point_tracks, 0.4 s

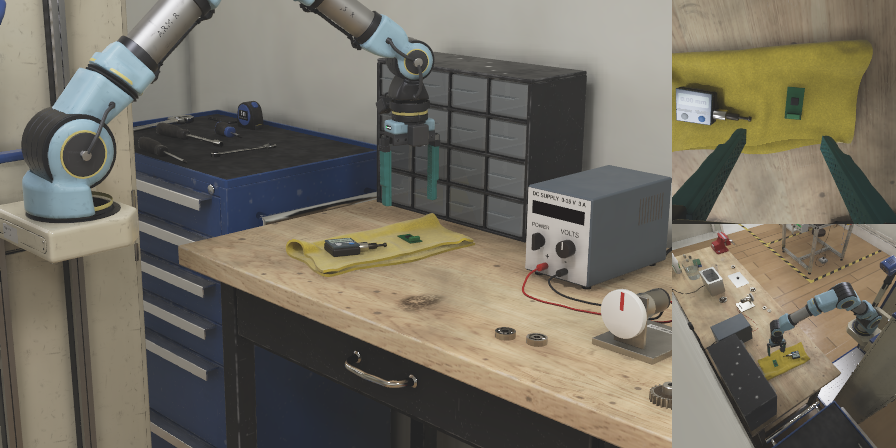R 131 -50 1994, 2 96 28, 91 -13 40, 80. Camera 1501, -1 -96 -28
0: (408.7, 128.6, 1.961)
1: (383.7, 198.3, 1.974)
2: (433.1, 191.6, 2.014)

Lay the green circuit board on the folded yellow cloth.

0: (398.8, 104.4, 1.933)
1: (373.4, 175.3, 1.946)
2: (423.7, 169.0, 1.986)
